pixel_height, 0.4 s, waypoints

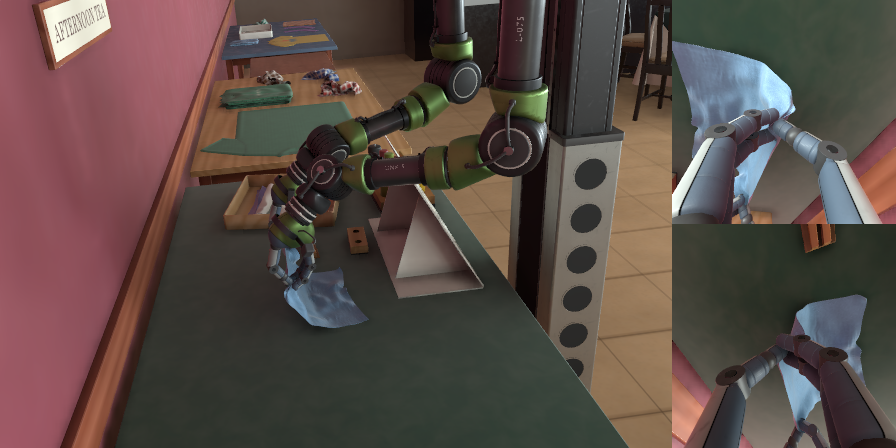R -154 635 1283, -16 98 -8, 99 16 1, 0, tips 0 -4 145, 12 0 145, -12 5 147. L -144 638 1104, -18 98 5, -91 -15 -39, 0, tips 0 -3 143, 12 -14 147, -12 -15 144. Base. Camera 743, -3 42 90, 100 7 0

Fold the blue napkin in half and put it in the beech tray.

R277248089499500505500t500520489i500489494m500484492 L275289086500499505500t500488492i500516494m500507498 B500500500
